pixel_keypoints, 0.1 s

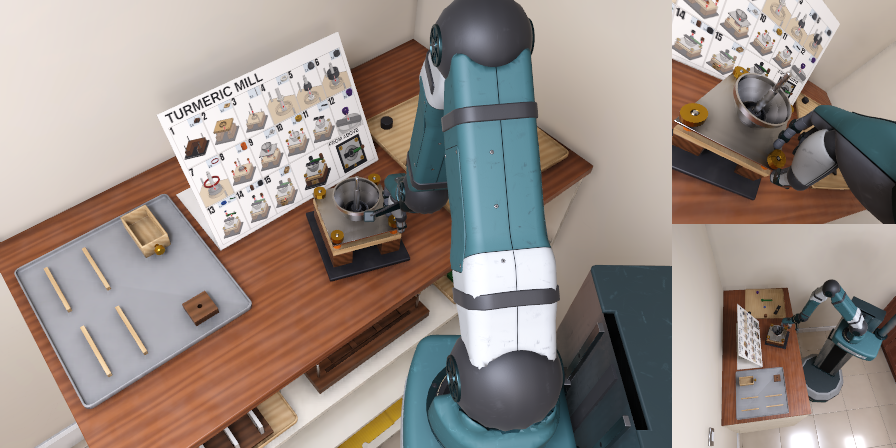R 113 -11 1184, 1 62 78, -11 -78 62, 15, tips 7 26 124, 24 67 126, 7 44 73. Base. Camera 1029, -1 -62 -78

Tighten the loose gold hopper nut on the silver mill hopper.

R562426500558497503556483497t494509500i506491499m500500499 B500500500
